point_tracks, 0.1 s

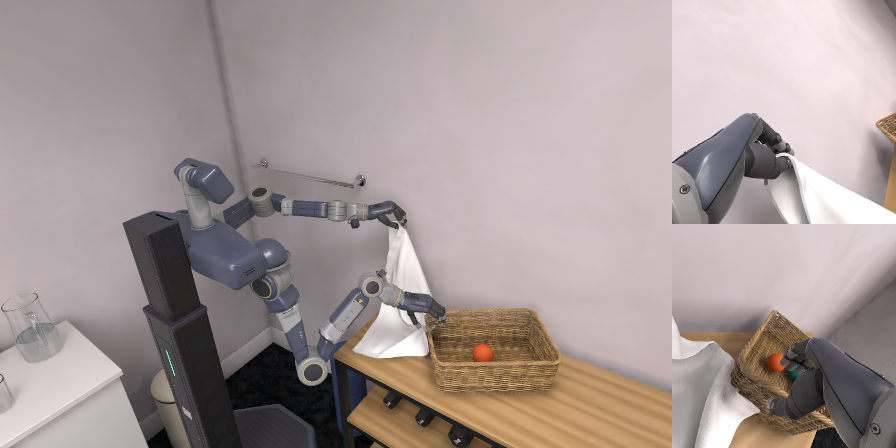R 293 307 1301, 42 83 37, 91 -36 -23, 54, tips 15 13 125, 21 81 126, 4 81 125, -12 82 122, -27 84 109. L 233 5 1449, 73 59 35, -68 69 24, 0, tips 14 -38 125, 21 -50 126, 5 -51 126, -12 -47 122, -28 -49 110. Camera 999, -8 -90 -42
0: (414.5, 291.1, 1.257)
1: (416.6, 323.7, 1.310)
2: (439.0, 316.6, 1.293)
3: (0.015, 0.013, 0.125)
4: (0.021, 0.081, 0.126)
5: (0.004, 0.081, 0.125)
6: (-0.012, 0.082, 0.122)
7: (-0.027, 0.084, 0.109)
10: (377.8, 203.7, 1.407)
11: (399.3, 226.5, 1.451)
12: (403.4, 222.6, 1.447)
13: (0.014, -0.038, 0.125)
14: (0.021, -0.050, 0.126)
15: (0.005, -0.051, 0.126)
16: (-0.012, -0.047, 0.122)
17: (-0.028, -0.049, 0.110)

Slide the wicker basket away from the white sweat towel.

0: (414.5, 298.1, 1.269)
1: (416.4, 330.2, 1.322)
2: (438.6, 323.2, 1.306)
3: (0.015, 0.012, 0.125)
5: (0.004, 0.081, 0.126)
6: (-0.012, 0.083, 0.122)
10: (378.0, 203.7, 1.407)
11: (399.4, 226.5, 1.451)
12: (403.5, 222.6, 1.446)
13: (0.019, -0.072, 0.109)
14: (0.019, -0.031, 0.117)
15: (0.005, -0.042, 0.121)
17: (-0.027, -0.050, 0.110)
